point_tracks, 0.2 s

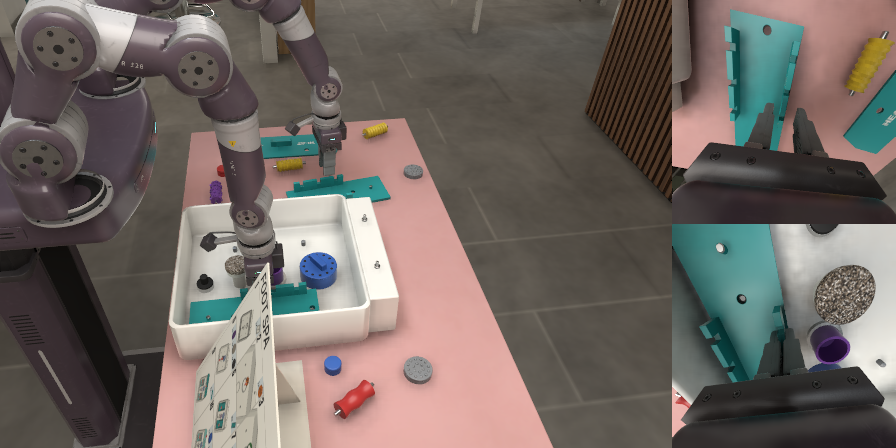R -143 134 1072, 0 74 67, -14 -66 74, 8. L -23 -146 1362, 0 75 66, -27 -64 72, 30. Base. Camera 1637, 0 -75 -66
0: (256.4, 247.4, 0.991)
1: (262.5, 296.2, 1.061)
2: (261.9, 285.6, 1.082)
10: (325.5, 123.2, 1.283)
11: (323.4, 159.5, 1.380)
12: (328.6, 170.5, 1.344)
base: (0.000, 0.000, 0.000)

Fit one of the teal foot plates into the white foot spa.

0: (256.4, 247.9, 0.991)
1: (262.4, 295.3, 1.064)
2: (262.0, 287.5, 1.079)
10: (325.4, 123.1, 1.283)
11: (323.3, 159.4, 1.380)
12: (328.5, 170.5, 1.344)
